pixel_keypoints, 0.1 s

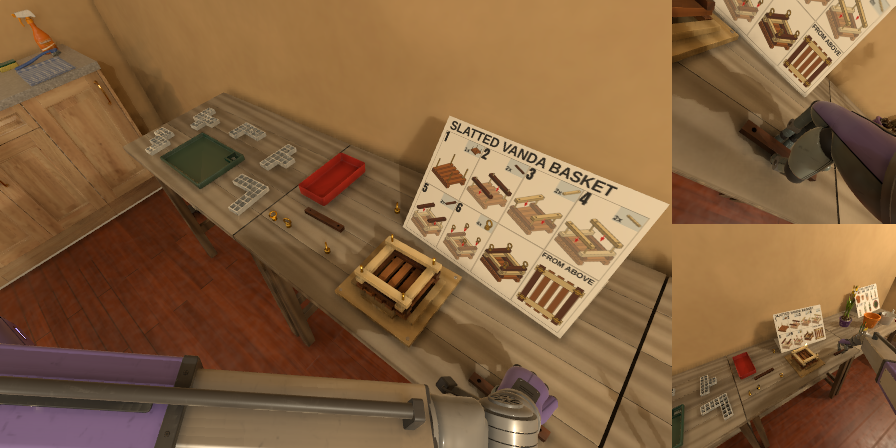R 298 311 604, 14 67 73, 72 -57 39, 15, tips 15 32 122, 24 62 123, 6 62 123, -8 30 73, -17 31 64. Base. Camera 1485, -14 -67 -73

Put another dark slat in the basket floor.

R685727500664768504670755495t500503499i500499500m500498499r500500499l500501500 B500500500
